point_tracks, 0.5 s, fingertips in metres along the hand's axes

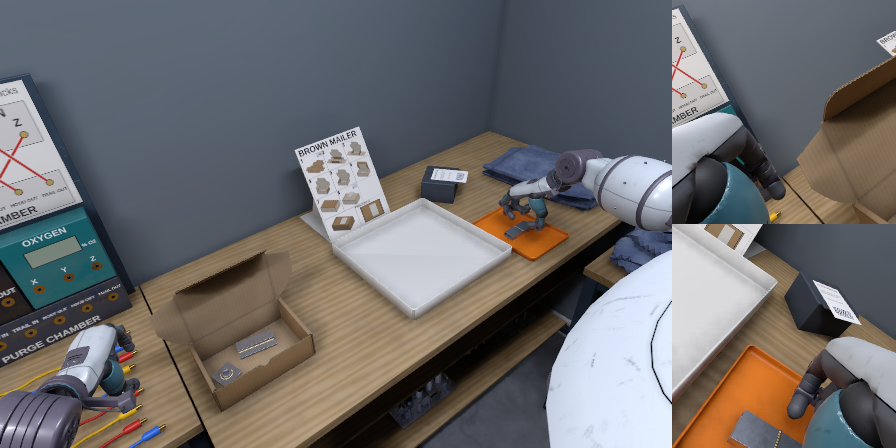R 544 -3 1265, 10 82 57, -56 -42 71, 24, tips 24 27 134, 25 88 135, 8 54 93. L -376 254 780, 7 47 88, 33 82 -46, 30, tips 21 -23 153, 22 -93 154, 9 -54 93. Base. Camera 808, -9 -81 -57
0: (526.1, 186.8, 1.197)
1: (526.6, 225.3, 1.249)
2: (513.5, 219.0, 1.280)
3 thumb: (0.024, 0.027, 0.134)
4 index: (0.025, 0.088, 0.135)
5 middle: (0.008, 0.054, 0.093)
10: (90.3, 349.3, 0.674)
11: (129.5, 376.9, 0.768)
12: (126.4, 349.9, 0.792)
13 thumb: (0.021, -0.023, 0.153)
14 index: (0.022, -0.093, 0.154)
15 middle: (0.009, -0.054, 0.093)
base: (0.000, 0.000, 0.000)

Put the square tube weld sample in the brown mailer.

0: (525.3, 192.8, 1.208)
1: (525.8, 230.7, 1.260)
2: (512.8, 224.3, 1.292)
3 thumb: (0.024, 0.026, 0.134)
4 index: (0.025, 0.089, 0.135)
5 middle: (0.008, 0.055, 0.093)
10: (90.4, 349.3, 0.675)
11: (129.6, 376.9, 0.769)
12: (126.5, 350.0, 0.792)
13 thumb: (0.021, -0.022, 0.153)
14 index: (0.021, -0.093, 0.154)
